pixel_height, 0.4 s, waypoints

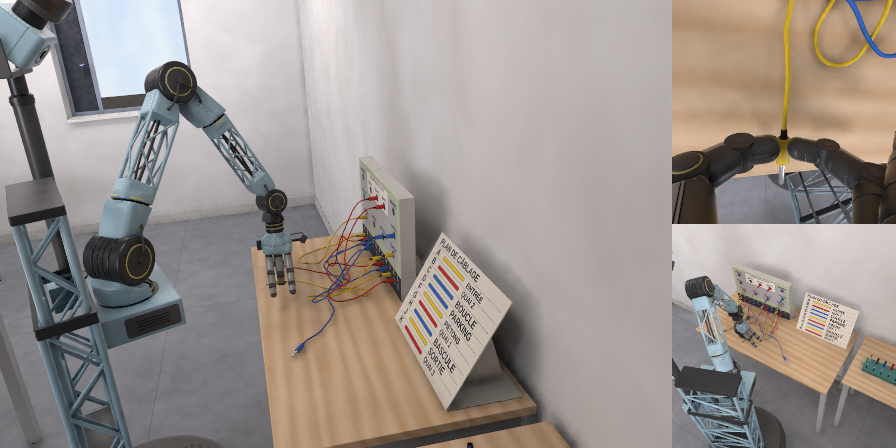R -240 837 1617, 3 99 -15, 16 -16 -97, 6, tips 0 -16 158, 30 117 163, 0 13 160, -30 113 166. Base. Camera 888, -3 37 93, 100 7 0

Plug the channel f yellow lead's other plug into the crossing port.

R280280054500495500494t500508496i500498501m500488494r500494503 B500500500
